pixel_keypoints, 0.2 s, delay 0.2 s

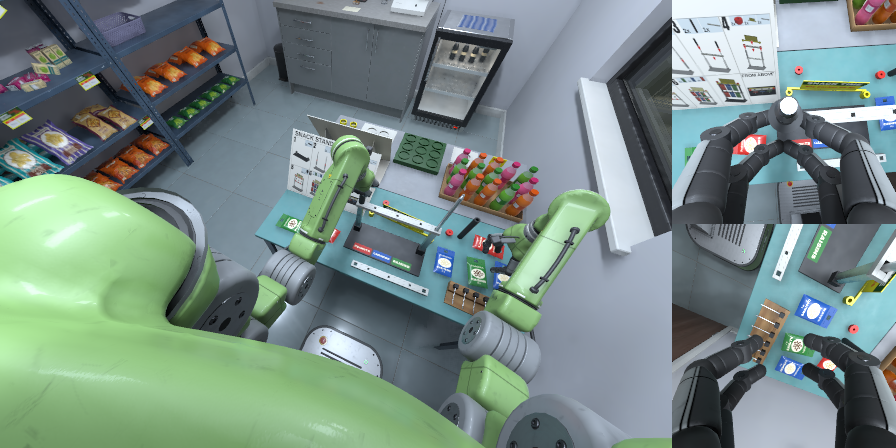R 467 103 651, 0 51 86, -5 -86 51, 42, tips 19 -29 146, 18 29 147, -18 28 146, -18 -29 146. L 89 -124 763, 23 13 97, 87 43 -26, 18, tips 19 17 146, 18 -17 146, -18 -6 146, -18 5 146. Base. Camera 915, 0 -51 -86

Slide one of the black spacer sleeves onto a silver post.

R689524500662564504655539497t500501501i500500500m500500500r500500500 L520430510528448511522445506t500491497i499513495m500513494r500486494 B500500500
